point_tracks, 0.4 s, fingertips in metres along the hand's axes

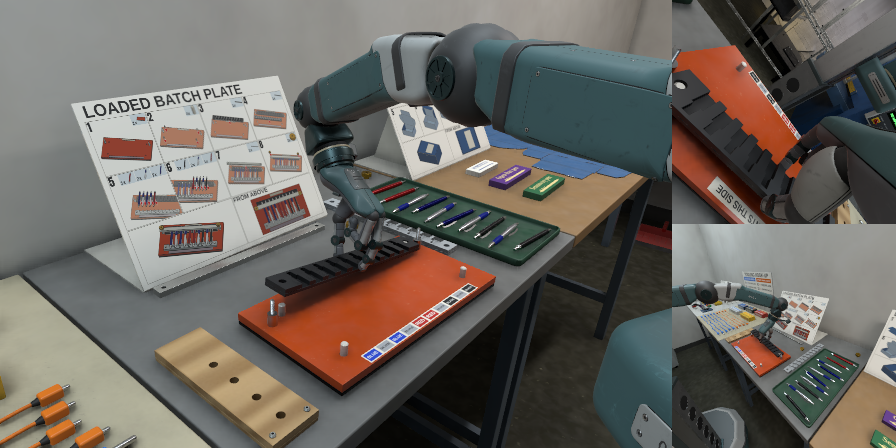R 23 50 835, -20 95 25, 70 32 -63, 21, tips 14 24 124, 15 74 125, 6 45 62. Base. Camera 460, 5 -90 -42
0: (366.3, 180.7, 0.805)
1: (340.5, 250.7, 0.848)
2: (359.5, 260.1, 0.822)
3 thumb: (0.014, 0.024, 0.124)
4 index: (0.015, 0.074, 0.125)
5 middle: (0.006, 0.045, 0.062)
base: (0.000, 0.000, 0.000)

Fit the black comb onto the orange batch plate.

0: (365.5, 183.3, 0.806)
1: (343.4, 254.8, 0.845)
2: (355.1, 260.6, 0.829)
3 thumb: (0.018, 0.059, 0.110)
4 index: (0.020, 0.039, 0.112)
